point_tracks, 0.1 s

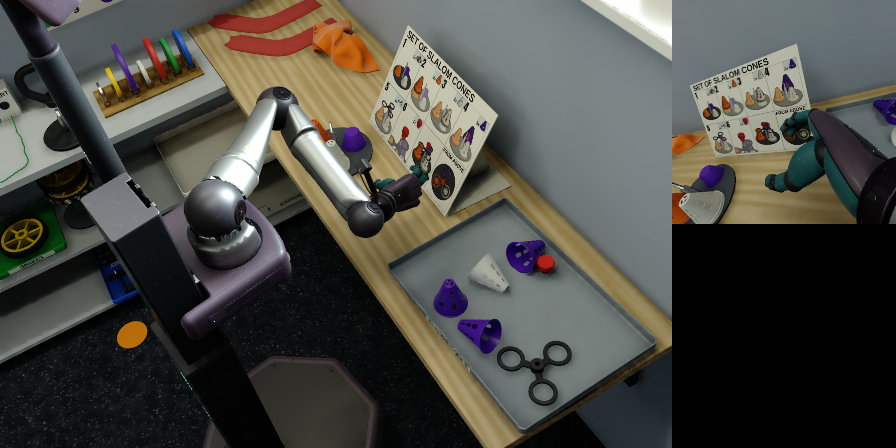R 142 -109 1732, -12 -26 96, 96 -28 4, 72, tips 15 3 124, 24 90 125, 7 90 125, -10 41 66, -21 39 59. Base. Camera 1434, -16 -63 -76
0: (406.6, 187.3, 1.617)
1: (377.0, 181.9, 1.730)
2: (414.6, 170.9, 1.734)
3: (0.015, 0.003, 0.124)
4: (0.024, 0.090, 0.125)
5: (0.007, 0.090, 0.125)
6: (-0.010, 0.041, 0.066)
7: (-0.021, 0.039, 0.059)
base: (0.000, 0.000, 0.000)

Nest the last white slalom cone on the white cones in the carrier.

0: (430.6, 195.6, 1.587)
1: (395.6, 194.0, 1.697)
2: (432.4, 180.1, 1.707)
6: (-0.010, 0.041, 0.065)
7: (-0.022, 0.039, 0.059)
